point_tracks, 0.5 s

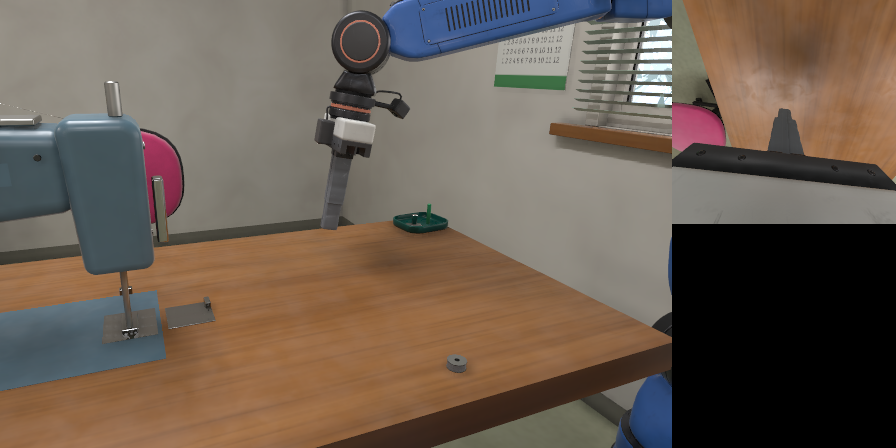R -10 -4 778, -18 95 25, 24 29 -92, 0. Camera 299, 2 -95 -30
0: (342.4, 147.0, 0.748)
1: (327.4, 218.6, 0.787)
2: (330.2, 222.1, 0.769)

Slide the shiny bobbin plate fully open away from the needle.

0: (287.1, 163.3, 0.665)
1: (265.1, 241.9, 0.698)
2: (267.8, 246.4, 0.680)
